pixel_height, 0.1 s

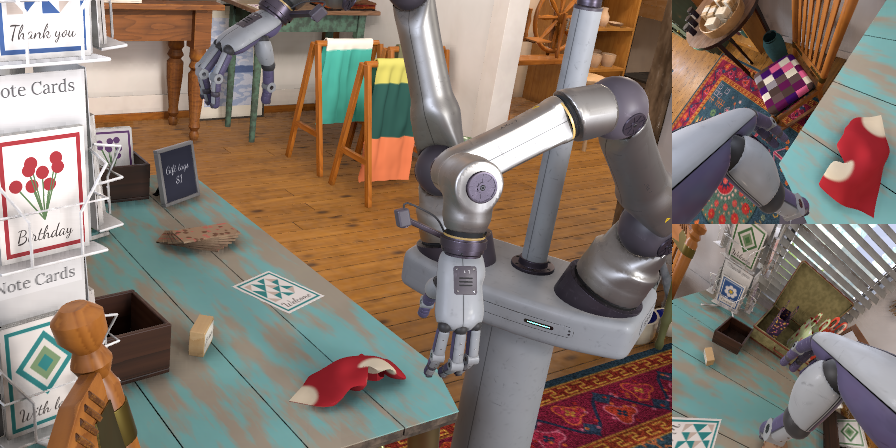R -126 387 1491, 0 100 0, -86 0 -52, 85, tips 17 1 136, 27 102 138, 6 103 138, -16 103 134. L 212 630 1139, -11 88 46, -17 -47 87, 85, tips 17 -1 137, 27 -102 138, 5 -103 138, -16 -103 134. Camera 748, 4 38 93, 99 -11 0

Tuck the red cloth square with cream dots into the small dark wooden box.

R248121329500500500499t500500500i500499500m500500500 L458328140489513498501t500500500i500500500m500500500r500500500
